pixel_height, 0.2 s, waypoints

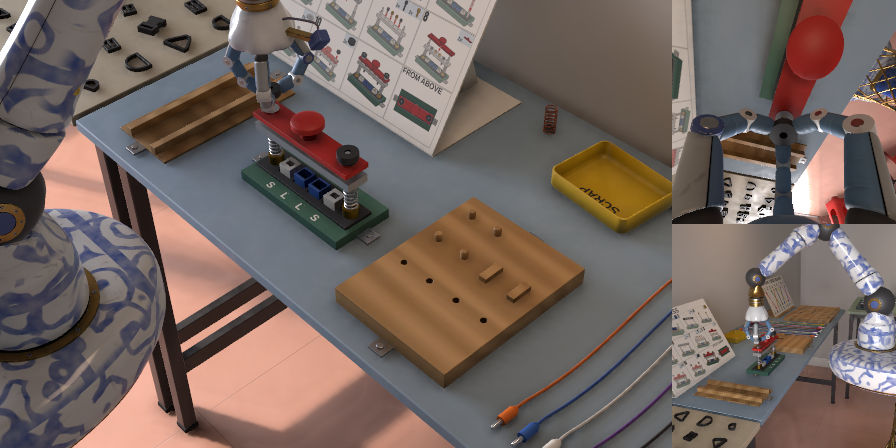R -129 855 1204, 1 100 -1, -87 1 -49, 23, tips 0 -20 131, 17 9 131, -16 8 131. Base. Camera 988, -3 67 74, 100 5 0

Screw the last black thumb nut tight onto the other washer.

R268099127500500500485t500510494i486491490m513492491 B500500500
